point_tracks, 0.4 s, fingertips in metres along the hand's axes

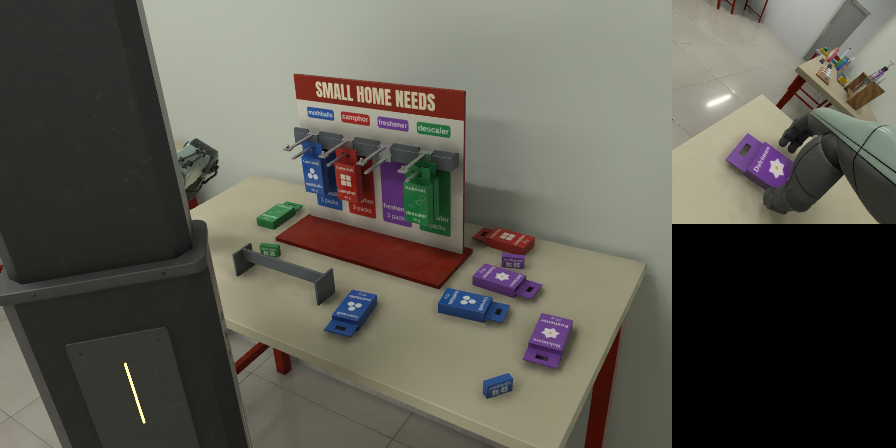R -402 42 1531, 9 88 47, -87 -16 47, 71, tips 20 11 149, 31 101 150, 8 101 150, -13 48 79. Base. Camera 1522, -9 -88 -47
0: (162.5, 196.7, 1.474)
1: (187.2, 243.2, 1.509)
2: (159.7, 236.8, 1.552)
3 thumb: (0.020, 0.011, 0.149)
4 index: (0.031, 0.101, 0.150)
5 middle: (0.008, 0.101, 0.150)
6 ring: (-0.013, 0.048, 0.079)
base: (0.000, 0.000, 0.000)

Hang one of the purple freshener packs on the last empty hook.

0: (163.8, 200.2, 1.480)
1: (188.2, 246.7, 1.514)
2: (160.6, 240.1, 1.557)
3 thumb: (0.020, 0.010, 0.149)
4 index: (0.031, 0.100, 0.150)
6 ring: (-0.013, 0.049, 0.079)
